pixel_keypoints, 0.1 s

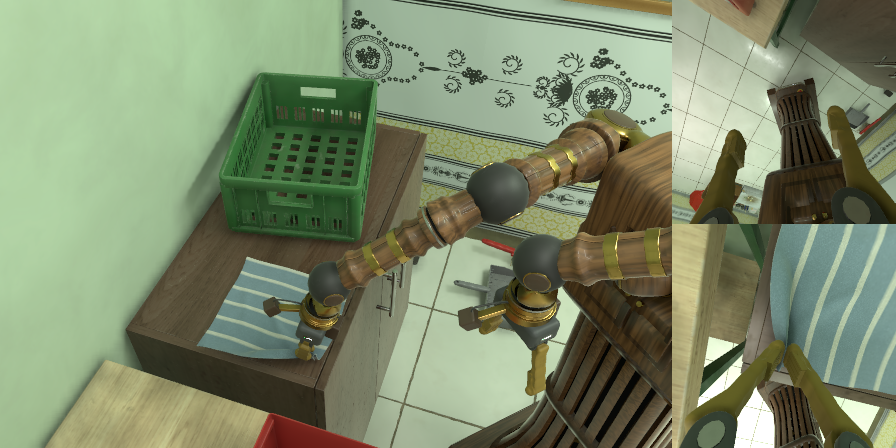R -57 233 1182, -22 65 72, 31 -66 69, 2. L 260 194 940, 2 70 72, -43 -64 63, 100. Camera 1048, -1 -69 -72

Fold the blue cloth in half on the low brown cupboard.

R486591522472662511477647515 L689621500650649500699742500
